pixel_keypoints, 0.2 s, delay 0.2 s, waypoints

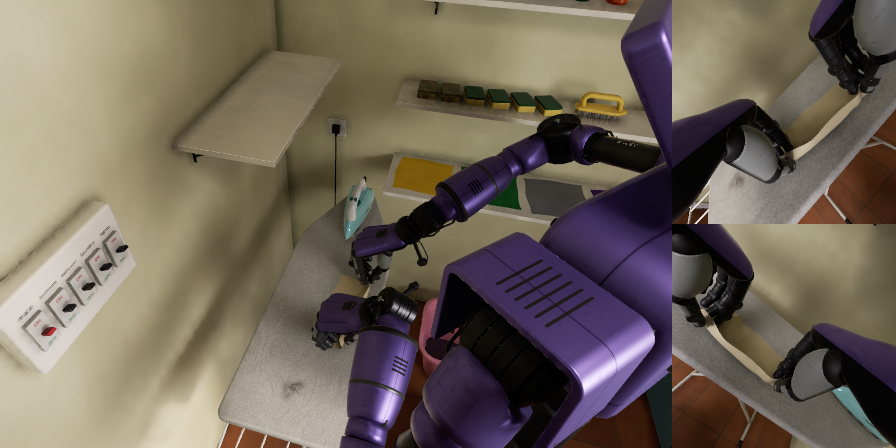R 112 189 1483, -4 72 69, -98 -18 13, 0, tips 24 70 218, 37 92 221, 7 90 219, -22 88 213, -48 91 191. L 21 350 1334, -4 72 69, 85 39 -35, 11, tips 26 -63 217, 37 -101 220, 7 -101 219, -22 -102 213, -48 -105 191. Camera 2089, 2 -73 -69

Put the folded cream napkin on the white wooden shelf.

R534544499536579499527577500t503519494i499486495m500497499r500500500l500500500 L508631500509666501502661499t500496500i500505499m500505500r500505500l500505500
